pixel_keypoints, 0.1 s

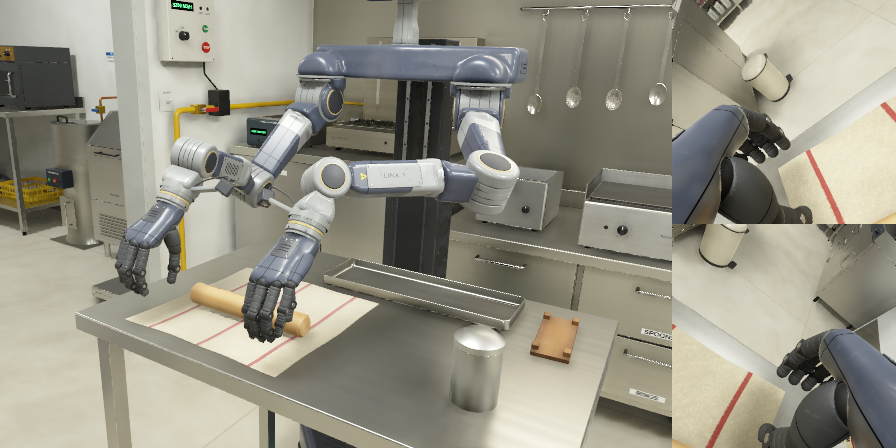R -316 103 988, -4 96 27, -53 21 -82, 49, tips 15 15 124, 21 79 125, 4 79 125, -12 79 122, -27 81 109. L -98 151 861, -4 96 26, 54 -20 82, 60, tips 15 -9 125, 21 -83 126, 4 -84 126, -12 -84 121, -28 -87 109. Base. Camera 448, 3 -96 -28

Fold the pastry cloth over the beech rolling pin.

R321503500339592501306611497t500500500i500500500m500499500r500500500l500500500 L437548499452645501419674496t500500500m500500500r500500500l500500500 B500500500
